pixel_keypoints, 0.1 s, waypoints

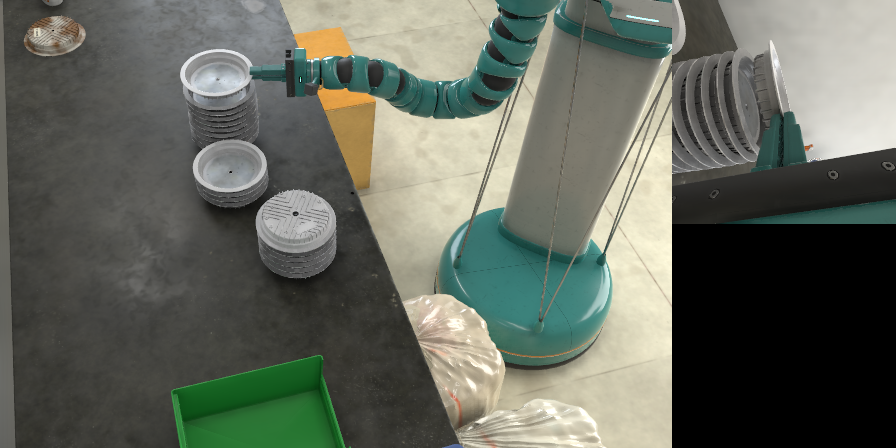R -189 -353 1866, -100 1 -2, 1 -64 -77, 2. Camera 1406, 2 -65 -76

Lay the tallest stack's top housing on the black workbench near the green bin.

R470271498418274496418266499
